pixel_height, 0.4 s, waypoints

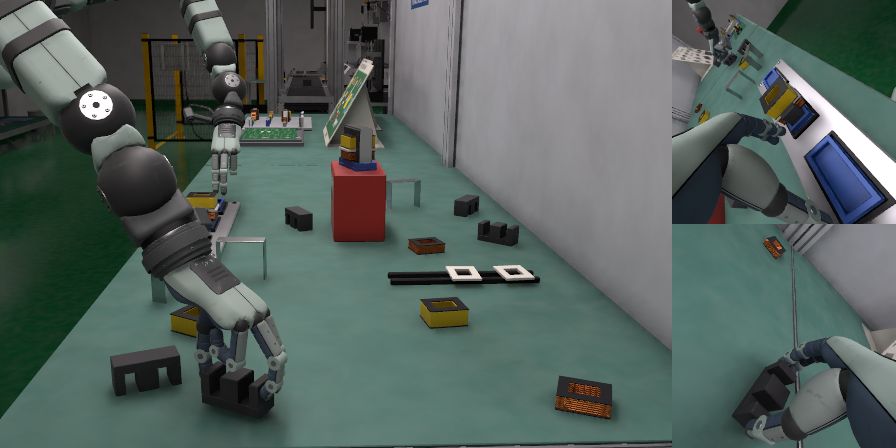R -91 306 590, 0 100 1, 89 1 -46, 60, tips 12 4 105, 20 76 106, 6 76 105, -8 34 51. L -224 274 1328, -3 100 0, -11 0 99, 81, tips 13 10 103, 20 -89 104, 5 -90 105, -9 -34 54. Base. Camera 342, 0 26 97, 100 -1 0

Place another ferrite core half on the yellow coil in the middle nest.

R226311076500474499485t501522498i499488500m500489499r500500497 L240179080500488500500t500500500i500500500m501499500r500500502 B500500500
